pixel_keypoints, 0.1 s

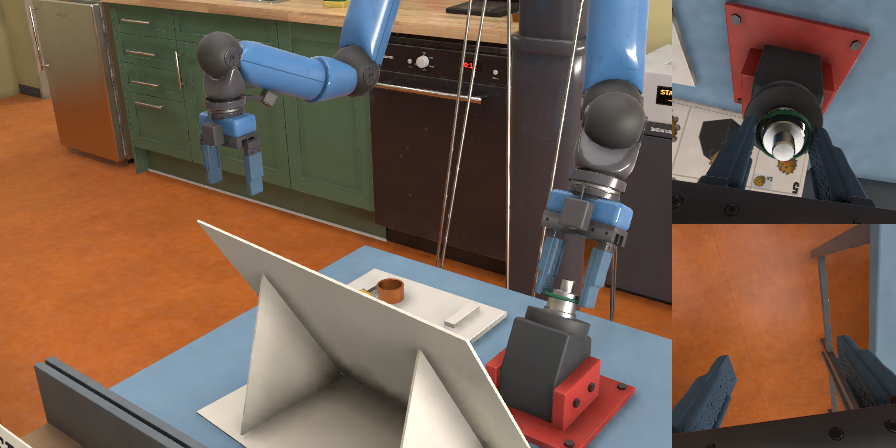R -179 -76 1496, 6 91 40, 75 22 -62, 94. L 290 86 1075, -27 96 1, 76 22 -62, 49. Camera 1449, -6 -91 -40

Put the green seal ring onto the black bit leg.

L751474500747620503703600498
